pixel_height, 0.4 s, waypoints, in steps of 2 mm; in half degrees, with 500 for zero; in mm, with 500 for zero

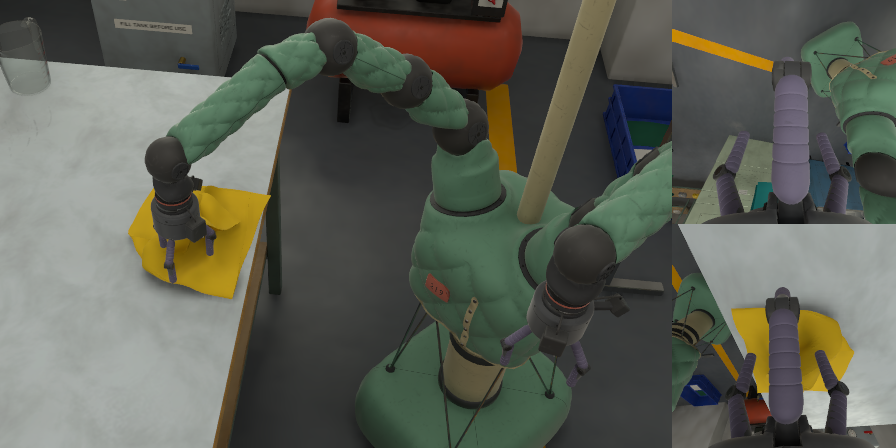R -246 1115 928, -1 100 -4, -94 -2 -33, 92. L 350 982 639, 0 100 0, -64 0 77, 102. Camera 2027, 3 73 68, 100 -4 0

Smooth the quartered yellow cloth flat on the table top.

R185289413499498501500 L539357523
